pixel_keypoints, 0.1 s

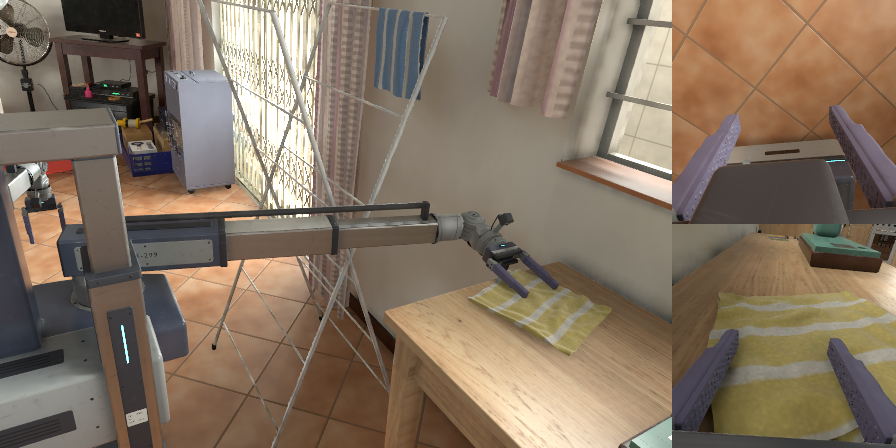R 441 139 1083, 43 56 -71, -89 15 -42, 80. L -910 42 1572, -5 90 43, 88 -16 45, 80. Camera 1343, 5 -90 -43

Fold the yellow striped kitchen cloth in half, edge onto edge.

R664545501717587502683602500 L206467500
